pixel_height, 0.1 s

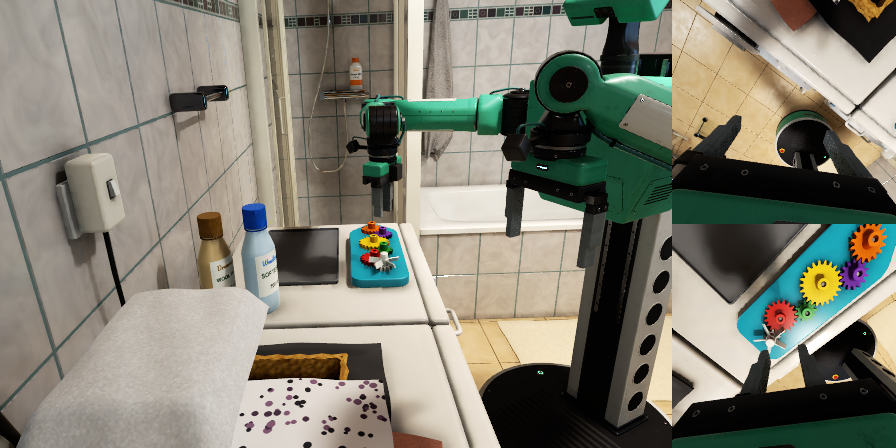R 97 366 1078, 0 100 0, 54 0 84, 37. L 275 257 592, 0 100 0, -43 0 90, 110. Camera 533, -2 35 94, 100 4 0

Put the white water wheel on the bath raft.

done
